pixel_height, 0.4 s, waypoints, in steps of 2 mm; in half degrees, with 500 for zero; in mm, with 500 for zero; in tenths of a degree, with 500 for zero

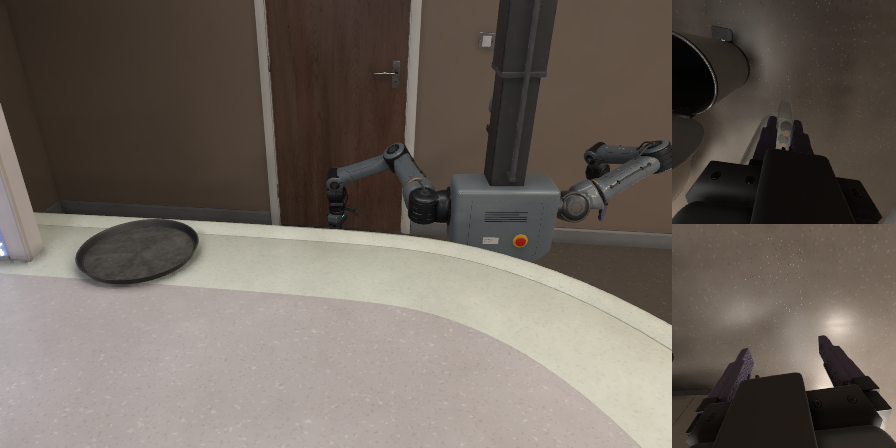R 1016 1121 2083, 0 100 0, 100 0 -4, 94. L -9 1251 2174, 3 100 -1, 46 0 89, 22. Base. Camera 1809, -1 48 88, 100 2 0

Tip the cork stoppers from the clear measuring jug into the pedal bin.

L326241284503486512478 B500500500
